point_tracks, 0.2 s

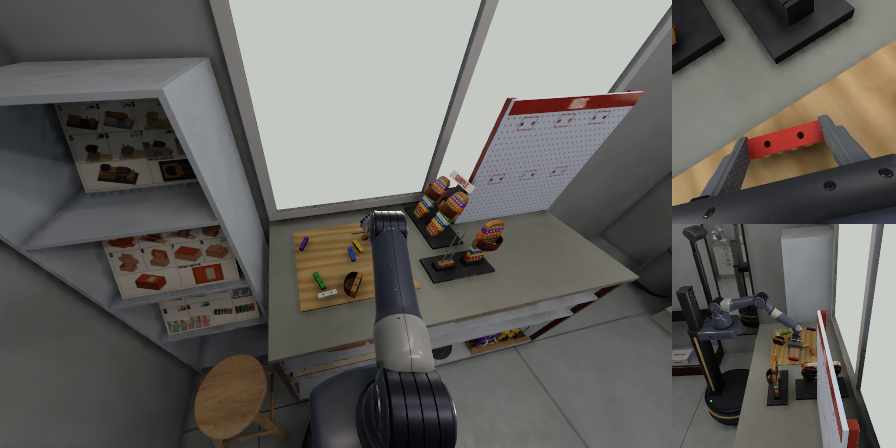R 279 134 1043, 62 61 50, -9 68 -73, 75. Base. Head -12 43. Camera 843, 0 -73 -68
0: (381.7, 236.9, 0.984)
1: (393.9, 244.1, 1.078)
2: (396.0, 260.0, 1.009)
base: (0.000, 0.000, 0.000)
head: (-0.205, 0.749)

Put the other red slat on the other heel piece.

0: (382.6, 232.7, 0.966)
1: (394.9, 241.3, 1.056)
2: (397.0, 255.4, 0.995)
